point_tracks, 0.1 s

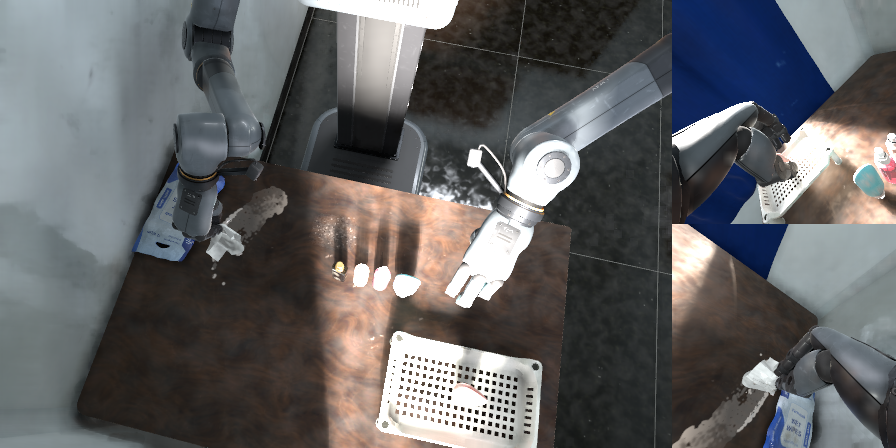R -226 3 926, 5 17 98, -42 90 -14, 0, tips 14 39 124, 24 50 125, 6 49 125, -13 48 121. L 201 88 783, -11 55 83, 45 -71 53, 30, tips 17 -23 123, 26 -70 124, 6 -70 125, -13 -40 66. Camera 1019, 0 -34 -94
0: (192.5, 212.1, 0.808)
1: (216.4, 219.8, 0.927)
2: (211.6, 229.4, 0.924)
3: (0.014, 0.039, 0.124)
4: (0.024, 0.050, 0.125)
5: (0.006, 0.049, 0.125)
6: (-0.013, 0.048, 0.121)
10: (490.6, 239.5, 0.684)
11: (467.1, 266.8, 0.797)
12: (457.0, 291.4, 0.770)
13: (0.017, -0.023, 0.123)
14: (0.026, -0.070, 0.124)
15: (0.006, -0.070, 0.125)
16: (-0.013, -0.040, 0.066)

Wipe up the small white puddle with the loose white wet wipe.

0: (192.5, 212.0, 0.808)
1: (216.4, 219.8, 0.927)
2: (211.6, 229.4, 0.924)
3: (0.017, 0.047, 0.122)
4: (0.024, 0.046, 0.123)
5: (0.006, 0.045, 0.124)
10: (490.6, 239.5, 0.684)
11: (467.2, 266.6, 0.797)
12: (457.0, 291.5, 0.770)
13: (0.016, -0.024, 0.123)
15: (0.006, -0.070, 0.124)
